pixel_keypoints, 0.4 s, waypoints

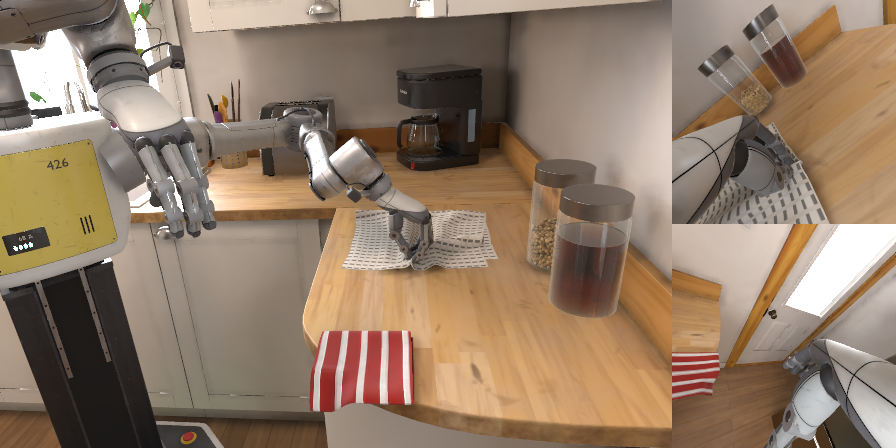R -184 -20 566, 7 92 38, 62 26 -74, 104, tips 9 -10 133, 25 112 135, 7 113 135, -11 113 131. L 157 64 1022, 7 92 39, -99 1 17, 0, tips 19 -50 131, 26 -62 135, 6 -59 134, -11 -55 132. Camera 492, -7 -92 -38

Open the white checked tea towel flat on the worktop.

R322318500326456500365493500 L569504371565592376575592376t504466479i495525488m499511494r500500500
